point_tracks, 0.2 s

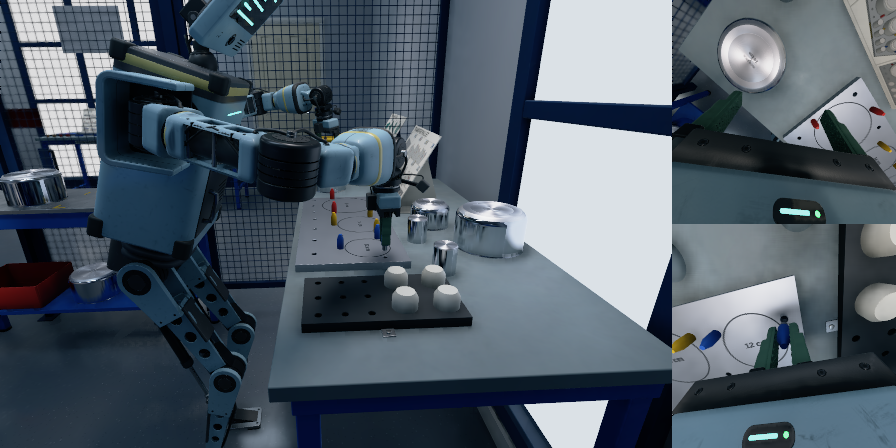R 119 35 881, 3 94 34, 5 34 -94, 16. L -26 -303 1467, 15 89 44, 61 27 -75, 110. Base. Camera 406, -1 -94 -34
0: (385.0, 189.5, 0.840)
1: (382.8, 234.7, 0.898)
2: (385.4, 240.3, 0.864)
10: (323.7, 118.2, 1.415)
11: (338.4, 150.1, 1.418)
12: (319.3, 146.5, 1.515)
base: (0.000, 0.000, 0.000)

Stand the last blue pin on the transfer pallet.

0: (385.6, 194.0, 0.843)
1: (383.9, 240.0, 0.893)
2: (385.3, 243.1, 0.874)
10: (323.8, 118.2, 1.414)
11: (338.5, 150.1, 1.418)
12: (319.3, 146.5, 1.515)
